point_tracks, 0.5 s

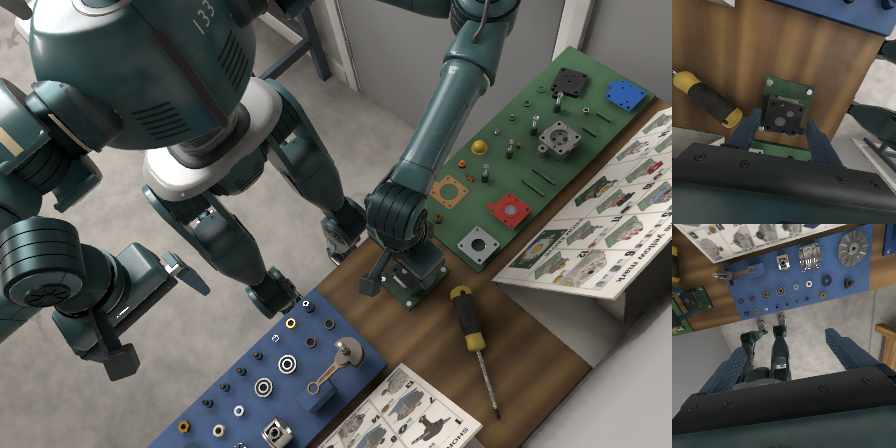R -207 115 655, 20 40 89, -72 68 -14, 110. L 118 67 874, 20 40 90, -66 -62 42, 62. Base. Camera 888, -20 -40 -89
0: (101.7, 290.8, 0.548)
1: (201.8, 282.0, 0.664)
2: (117.8, 358.9, 0.646)
10: (402.3, 237.2, 0.767)
11: (391.1, 249.1, 0.891)
12: (428.3, 282.6, 0.857)
base: (0.000, 0.000, 0.000)

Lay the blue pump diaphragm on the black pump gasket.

0: (101.7, 290.6, 0.548)
1: (201.7, 281.9, 0.664)
2: (117.8, 358.8, 0.646)
10: (443.3, 190.3, 0.747)
11: (426.0, 209.2, 0.872)
12: (465.5, 241.8, 0.837)
